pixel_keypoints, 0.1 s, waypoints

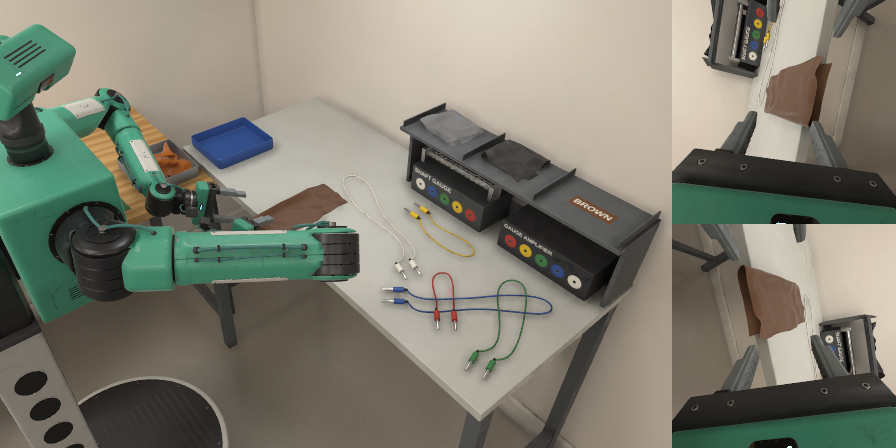R -188 21 1520, 49 -23 84, 32 -85 -42, 67. L -268 -47 1598, 90 8 43, -27 87 41, 67. Base. Camera 1891, 0 -77 -64

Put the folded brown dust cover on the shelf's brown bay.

R397553530424544524427504518 L361493523403508520404468514 B499500500
